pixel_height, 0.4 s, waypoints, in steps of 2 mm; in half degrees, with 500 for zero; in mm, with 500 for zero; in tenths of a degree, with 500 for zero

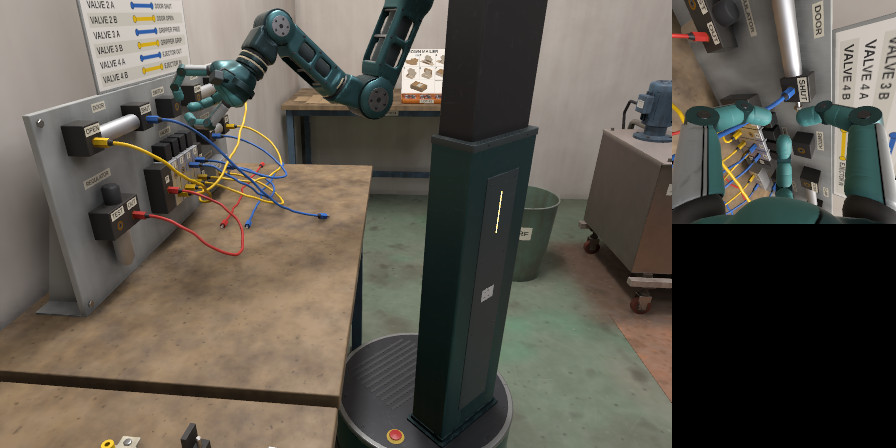R -311 171 943, -90 43 2, -30 -66 69, 32, tips 0 -25 137, 21 12 136, -21 12 136. Base. Camera 1290, -1 42 91, 100 2 0

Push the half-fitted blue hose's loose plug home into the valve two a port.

R197122545533461501500t500500500i500499500m500500500 B500500500
